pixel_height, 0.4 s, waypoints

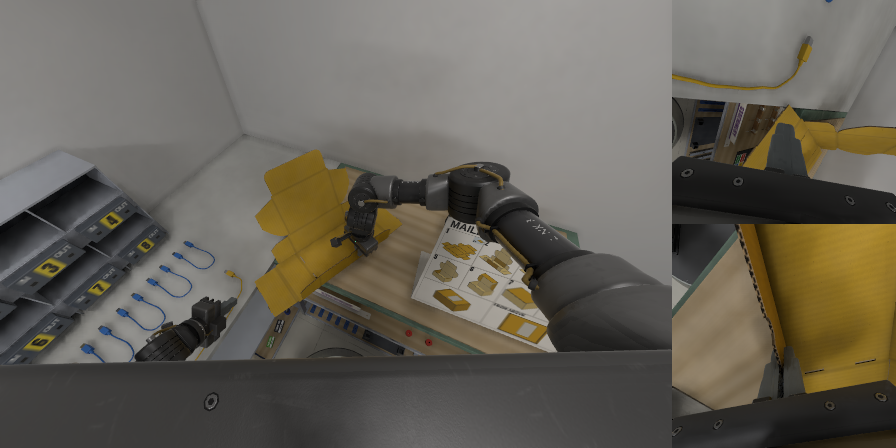R 82 693 377, 5 100 3, -61 0 79, 3. L -308 675 197, 24 66 71, 14 -75 65, 0. Base. Head -1 54. Camera 757, 0 81 58, 100 0 0

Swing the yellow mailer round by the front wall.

R345259062500554500497 L231301081 B500500500
